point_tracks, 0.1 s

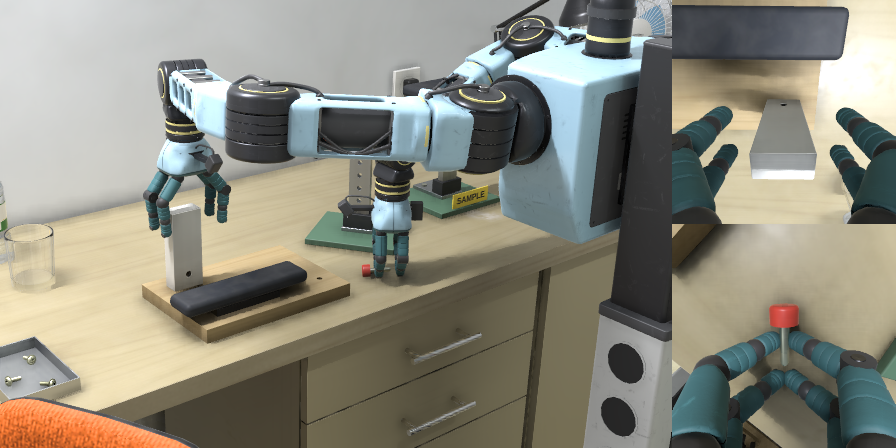R 93 77 1789, -2 93 37, -4 -37 93, 4, tips 19 -10 130, 19 10 131, -19 7 129, -19 -6 129. L -233 -9 1628, -2 93 37, -78 22 -59, 84, tips 18 50 131, 19 -50 131, -19 -50 131, -19 50 131. Base. Camera 752, 2 -93 -37
0: (390.8, 202.6, 1.745)
1: (388.9, 270.0, 1.778)
2: (387.6, 264.4, 1.800)
3: (0.019, -0.010, 0.130)
4: (0.019, 0.010, 0.131)
5: (-0.019, 0.007, 0.129)
6: (-0.019, -0.006, 0.129)
10: (184.8, 144.6, 1.584)
11: (158.6, 224.4, 1.598)
12: (215.4, 210.2, 1.659)
13: (0.018, 0.050, 0.131)
14: (0.019, -0.050, 0.131)
15: (-0.019, -0.050, 0.131)
16: (-0.019, 0.050, 0.131)
base: (0.000, 0.000, 0.000)

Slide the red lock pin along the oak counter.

0: (384.5, 202.3, 1.744)
1: (382.8, 270.2, 1.776)
2: (381.4, 263.6, 1.802)
3: (0.019, -0.013, 0.130)
4: (0.019, 0.013, 0.131)
5: (-0.019, 0.010, 0.129)
6: (-0.019, -0.009, 0.129)
10: (184.8, 144.6, 1.584)
11: (158.4, 224.5, 1.598)
12: (215.6, 210.2, 1.659)
13: (0.018, 0.051, 0.131)
